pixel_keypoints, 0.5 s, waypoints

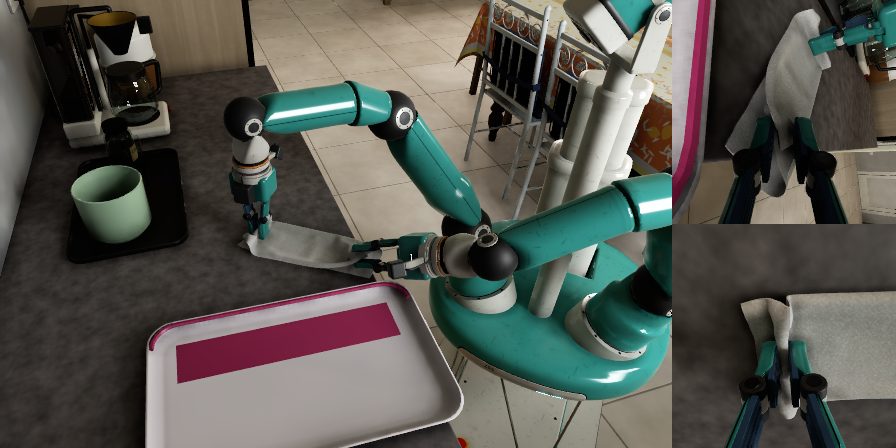R -147 10 1017, 0 78 63, 94 21 -26, 7. L 48 55 934, -80 3 60, -10 -99 -9, 16. Camera 659, -1 -78 -63

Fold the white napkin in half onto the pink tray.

R416431502418507501428510503 L606550477541534479543564479
